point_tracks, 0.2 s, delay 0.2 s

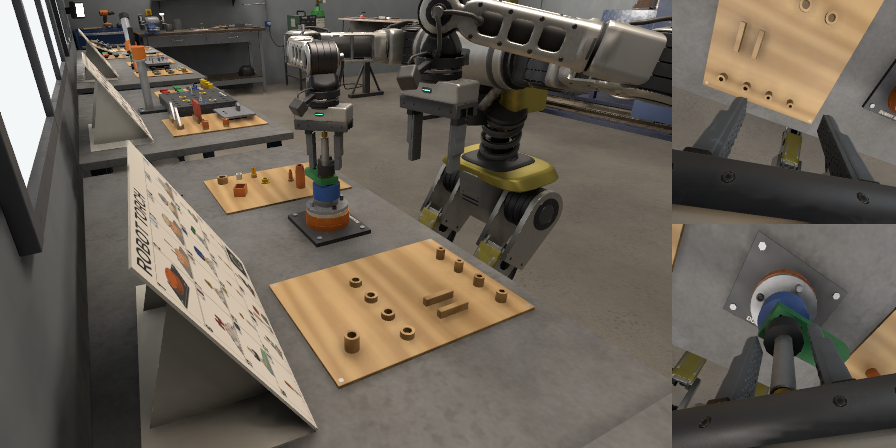R -22 -129 967, 3 90 44, -95 -11 29, 45. L 152 -103 717, 2 90 44, -60 -34 72, 70. Base. Camera 1236, -2 -90 -44
0: (322.1, 104.0, 0.914)
1: (339.2, 162.8, 0.958)
2: (310.1, 160.5, 0.977)
10: (438.0, 77.5, 0.664)
11: (411.5, 150.7, 0.750)
12: (454.7, 164.4, 0.685)
base: (0.000, 0.000, 0.000)

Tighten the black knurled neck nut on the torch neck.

0: (322.5, 103.9, 0.915)
1: (327.4, 162.8, 0.960)
2: (321.9, 160.5, 0.975)
10: (437.9, 77.5, 0.665)
11: (411.4, 150.7, 0.750)
12: (454.5, 164.4, 0.685)
